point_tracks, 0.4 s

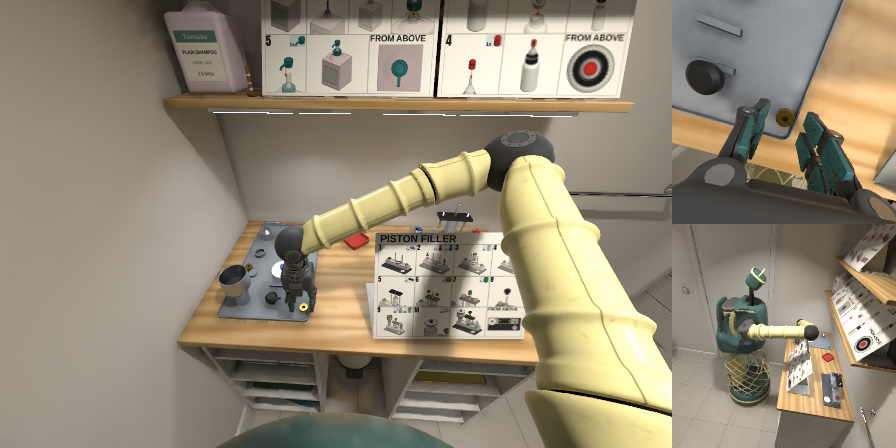R -101 232 670, 0 79 61, 100 1 -1, 46. Base. Camera 640, 0 -79 -61
0: (297.2, 274.3, 0.597)
1: (290.3, 300.4, 0.670)
2: (312.3, 300.7, 0.670)
base: (0.000, 0.000, 0.000)

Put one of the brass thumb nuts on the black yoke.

0: (297.8, 273.8, 0.598)
1: (290.8, 300.0, 0.672)
2: (312.8, 300.3, 0.671)
